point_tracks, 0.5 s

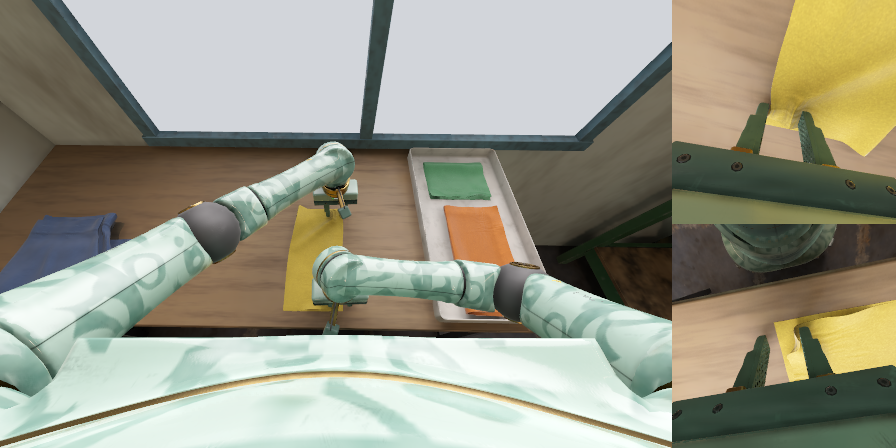R 9 186 595, 1 50 87, -100 3 0, 36. L 0 -35 723, 2 47 88, -100 4 0, 36. Base. Head 0 60. Camera 1409, 0 -50 -87
0: (338.8, 286.9, 0.491)
1: (350.4, 300.3, 0.595)
2: (327.2, 301.0, 0.595)
10: (334.2, 186.1, 0.617)
11: (325.5, 211.3, 0.723)
12: (344.6, 210.6, 0.723)
base: (0.000, 0.000, 0.000)
head: (0.001, 1.048)

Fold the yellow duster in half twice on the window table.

0: (340.7, 286.8, 0.491)
1: (352.0, 300.2, 0.595)
2: (328.8, 300.9, 0.595)
10: (334.0, 185.7, 0.617)
11: (325.3, 211.0, 0.722)
12: (344.5, 210.3, 0.722)
